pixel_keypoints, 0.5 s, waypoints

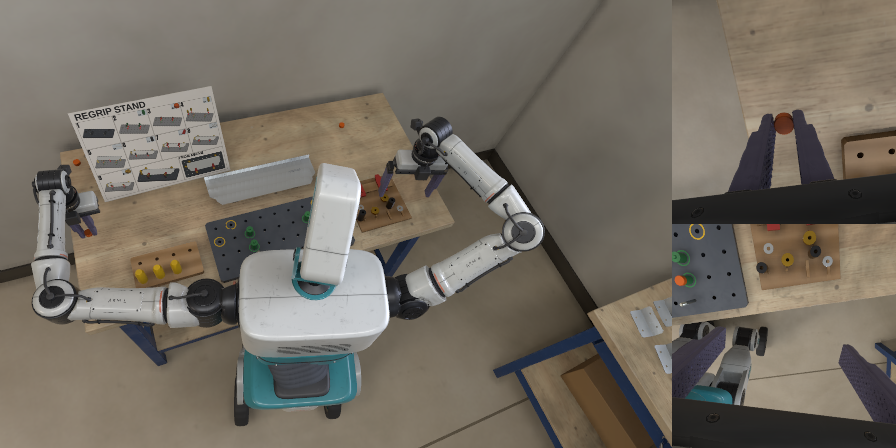R 199 -93 1281, -15 48 87, 99 0 17, 128. L -726 23 1300, -16 47 87, 92 -25 30, 21. Base. Camera 1328, 15 -48 -87

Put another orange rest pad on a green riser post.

R580414500 L313482521325509517318513521 B500500500
